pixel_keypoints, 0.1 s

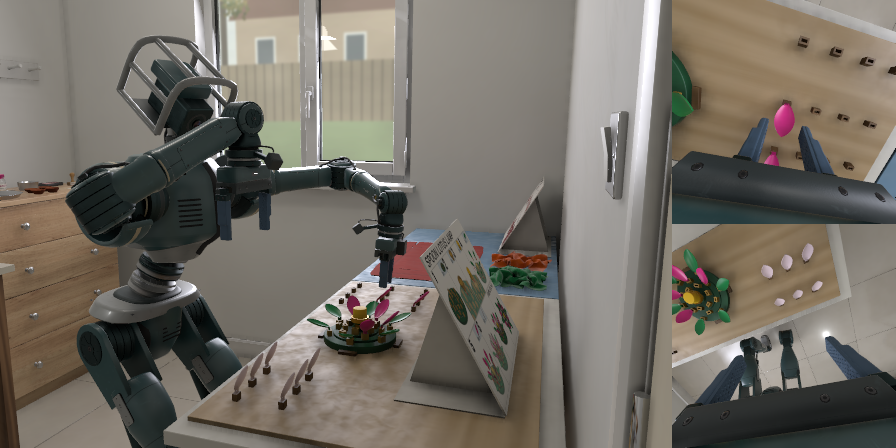R -173 9 1129, 0 99 17, -48 15 -86, 110. L 131 149 1548, -7 98 20, 31 -17 93, 43. Base. Camera 496, 0 -99 -17

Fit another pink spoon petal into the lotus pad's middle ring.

R408412500 L552518500551579500545588500 B500500500
